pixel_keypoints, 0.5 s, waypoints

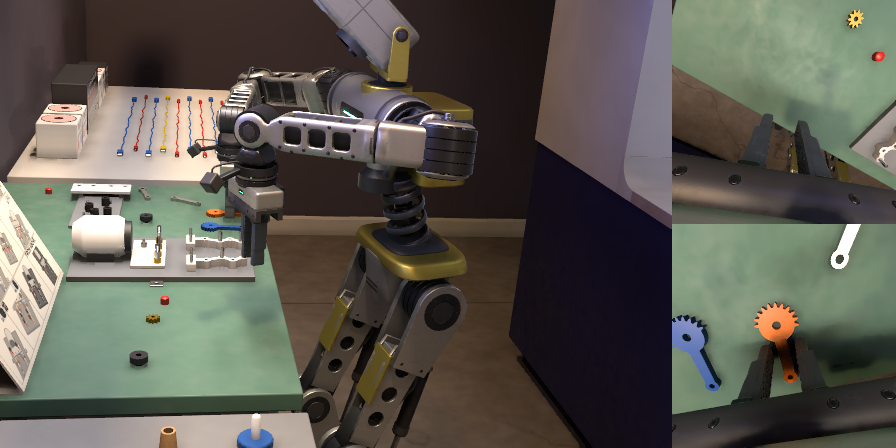R -240 -31 1962, -7 94 33, -10 -34 94, 26. L -134 48 1397, -7 94 33, -48 -32 81, 26. Base. Camera 1547, 7 -94 -33

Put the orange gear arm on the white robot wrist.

R395402500393480506394476494 L419437500 B500500500
